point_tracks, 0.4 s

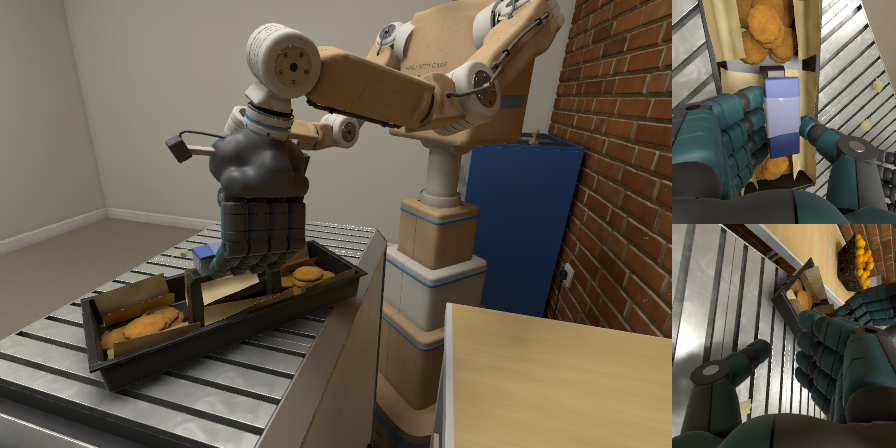R -141 -32 765, 35 81 -48, -13 -46 -88, 33, tips 0 -31 180, 43 28 183, 14 28 183, -14 28 183, -43 28 183. L -143 33 535, -30 85 44, -54 -53 65, 37, tips 0 29 180, 43 -34 183, 14 -34 183, -14 -34 183, -43 -34 183. Camera 326, 2 -94 -34
0: (255.5, 167.2, 0.822)
1: (272.6, 214.1, 0.788)
2: (265.4, 201.7, 0.742)
3: (0.000, -0.031, 0.180)
4: (0.043, 0.028, 0.183)
5: (0.014, 0.028, 0.183)
6: (-0.014, 0.028, 0.183)
7: (-0.043, 0.028, 0.183)
10: (256.0, 172.1, 0.482)
11: (232.6, 234.3, 0.554)
12: (246.7, 256.1, 0.516)
13: (0.000, 0.029, 0.180)
14: (0.043, -0.034, 0.183)
15: (0.014, -0.034, 0.183)
16: (-0.014, -0.034, 0.183)
17: (-0.043, -0.034, 0.183)

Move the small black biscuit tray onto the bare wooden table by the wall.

0: (255.6, 167.1, 0.823)
1: (272.7, 214.0, 0.789)
2: (265.4, 201.5, 0.742)
10: (256.8, 170.6, 0.483)
11: (234.9, 235.1, 0.550)
12: (245.2, 251.3, 0.522)
13: (0.000, 0.007, 0.171)
14: (0.043, -0.022, 0.180)
15: (0.014, -0.022, 0.180)
16: (-0.014, -0.022, 0.180)
17: (-0.043, -0.022, 0.181)
